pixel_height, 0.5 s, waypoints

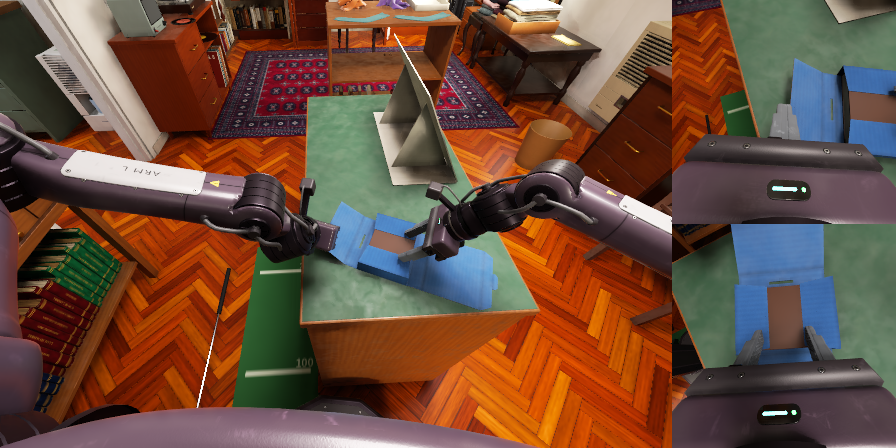R 158 506 350, -54 81 21, 36 0 93, 60. L -38 491 391, 21 71 67, 94 3 -33, 0. Base. Camera 548, -1 77 63, 100 1 0

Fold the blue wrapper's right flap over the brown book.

R406245036500500499499 L316232027500501499501 B500500500
